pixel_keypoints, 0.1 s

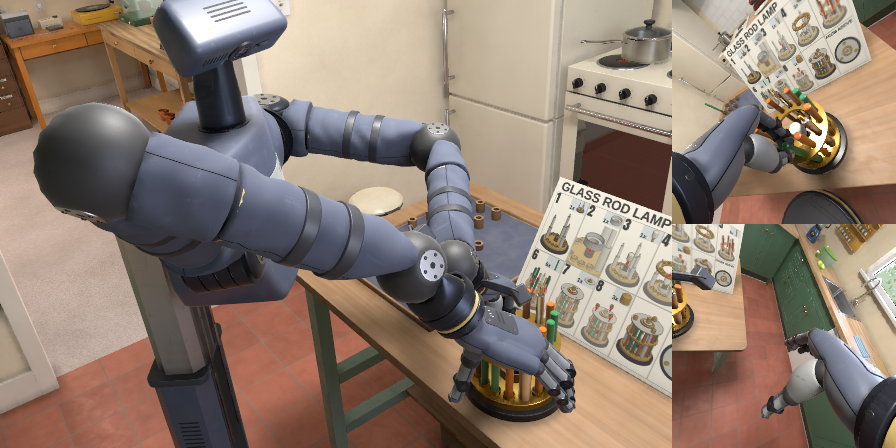R 201 196 734, 11 86 49, 99 -8 -8, 96, tips 15 -12 123, 21 106 124, 4 106 125, -13 107 122, -28 104 102. L 276 180 1075, 12 84 52, -66 46 -59, 5, tips 14 -34 124, 23 -54 125, 6 -54 126, -10 -43 56, -22 -42 51. Base. Camera 892, -11 -86 -49

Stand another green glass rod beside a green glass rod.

R672626500 L659571500655659501661649498t500498500i500502500m500502499r500500500l500500500 B500500500
